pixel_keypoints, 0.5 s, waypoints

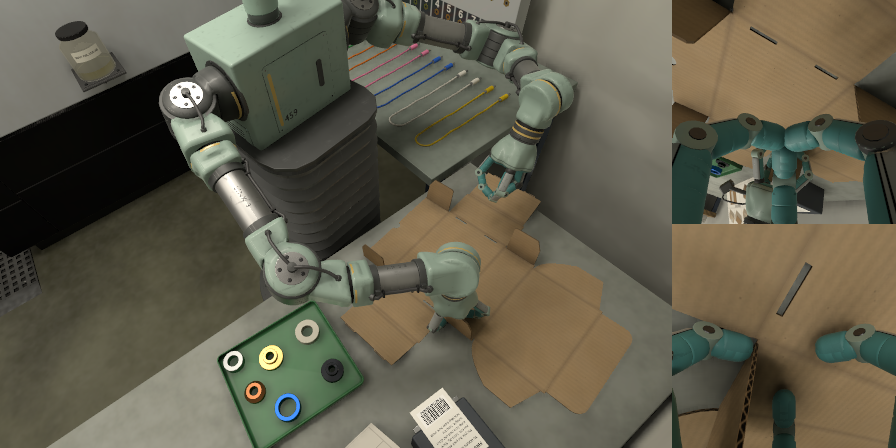R 257 195 897, 21 49 84, 70 -68 22, 48, tips 0 -32 133, 27 17 133, -28 16 133. L 354 -61 924, -23 78 58, 95 4 32, 0, tips 0 8 133, 6 -3 134, -7 -3 134. Base. Camera 869, -12 -58 -80

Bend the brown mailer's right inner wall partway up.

R615590507604634507621604506t500500499i500500500m500500500 L670399487656470489637464492t500479482i472515468m528516468 B500500500
